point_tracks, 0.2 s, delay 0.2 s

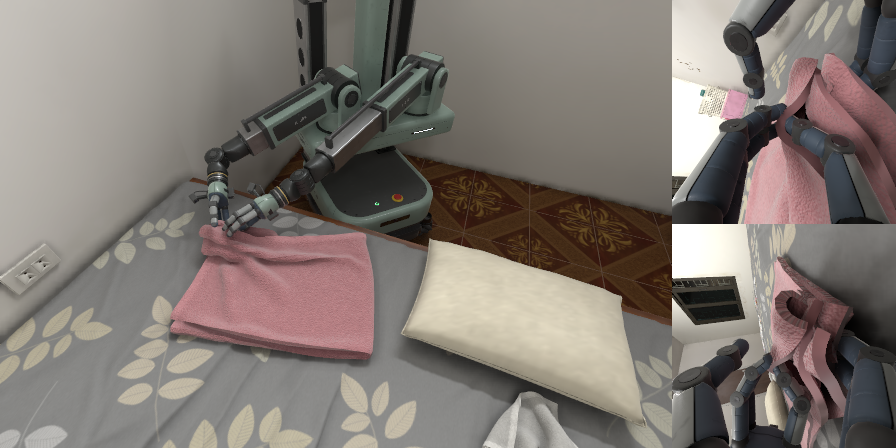R -329 16 941, 17 88 -44, -6 45 89, 72, tips 0 -48 146, 12 41 147, -12 41 147. L -291 17 925, -79 57 -21, -4 30 95, 0, tips 0 5 144, 12 -4 147, -12 -6 147. Camera 775, 1 -69 -73
0: (217.1, 192.7, 0.993)
1: (213.8, 221.3, 0.900)
2: (221.9, 235.5, 0.981)
3: (0.000, -0.048, 0.146)
4: (0.012, 0.041, 0.147)
5: (-0.012, 0.041, 0.147)
10: (265.9, 204.8, 0.950)
11: (230.6, 230.2, 0.934)
12: (228.7, 228.1, 0.915)
13: (0.000, 0.005, 0.144)
14: (0.012, -0.004, 0.147)
15: (-0.012, -0.006, 0.147)

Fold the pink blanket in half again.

0: (217.5, 193.6, 0.998)
1: (214.8, 223.1, 0.911)
2: (221.5, 235.1, 0.978)
3: (0.000, -0.040, 0.146)
4: (0.012, 0.035, 0.147)
5: (-0.012, 0.035, 0.147)
10: (265.8, 204.7, 0.950)
11: (230.5, 230.1, 0.934)
12: (228.6, 228.1, 0.915)
13: (0.000, -0.020, 0.128)
14: (0.012, 0.020, 0.133)
15: (-0.012, 0.016, 0.134)
